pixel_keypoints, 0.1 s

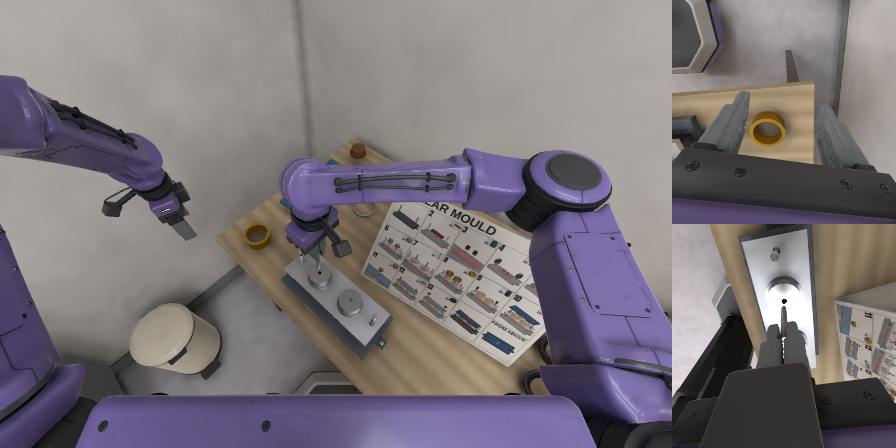R -43 59 570, 0 57 82, 67 -61 43, 7. L -380 -1 656, 0 57 82, -52 -70 49, 69. Base. Head 0 55. Camera 1518, 0 -57 -82

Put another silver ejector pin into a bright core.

R476492506477544507483535502 L323450499 B500500500
